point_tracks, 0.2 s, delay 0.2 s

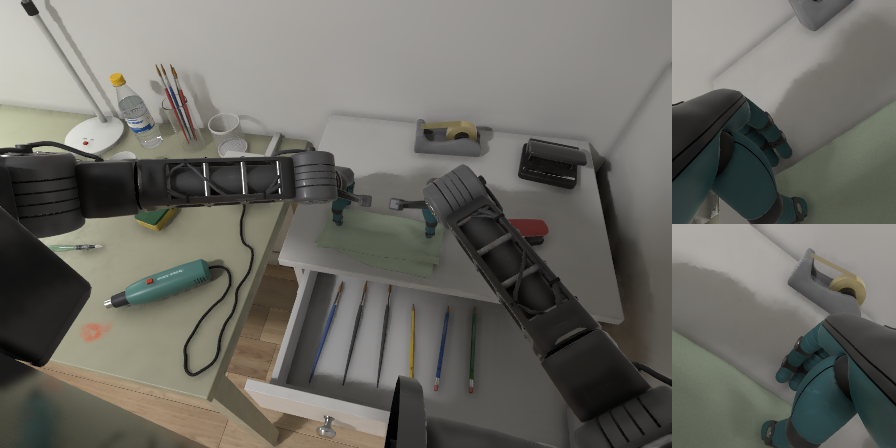R 186 -5 787, 4 60 80, 22 -79 58, 40, tips 15 20 124, 21 74 125, 4 75 125, -12 75 122. L 13 -30 816, 5 61 79, -23 78 -58, 40, tips 15 -19 124, 21 -74 125, 4 -75 125, -12 -75 122. Base. Camera 1523, -5 -59 -80
0: (439.3, 178.3, 0.691)
1: (428.0, 232.3, 0.770)
2: (430.6, 208.7, 0.804)
3: (0.015, 0.020, 0.124)
4: (0.021, 0.074, 0.125)
5: (0.004, 0.075, 0.125)
6: (-0.012, 0.075, 0.122)
10: (338.9, 166.4, 0.721)
11: (338.0, 220.0, 0.798)
12: (344.5, 197.7, 0.834)
13: (0.015, -0.019, 0.124)
14: (0.021, -0.074, 0.125)
15: (0.004, -0.075, 0.125)
16: (-0.012, -0.075, 0.122)
base: (0.000, 0.000, 0.000)

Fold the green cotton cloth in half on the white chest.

0: (438.3, 184.1, 0.701)
1: (427.2, 236.7, 0.780)
2: (429.8, 213.3, 0.814)
6: (-0.012, 0.074, 0.122)
10: (339.2, 172.1, 0.730)
11: (338.4, 224.6, 0.807)
12: (344.8, 202.2, 0.842)
